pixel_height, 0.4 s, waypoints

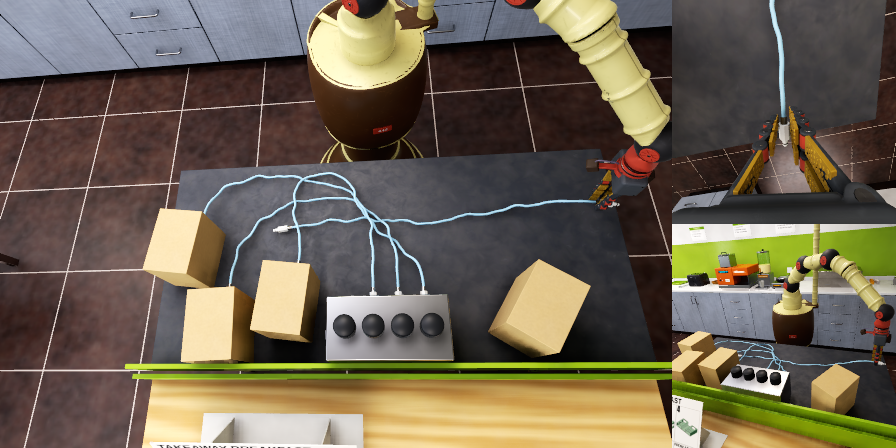R 575 1052 450, 6 100 -1, 18 0 98, 17. Base. Camera 1148, -10 93 36, 99 11 0

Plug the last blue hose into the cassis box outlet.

R605199161500554500483 B500500500
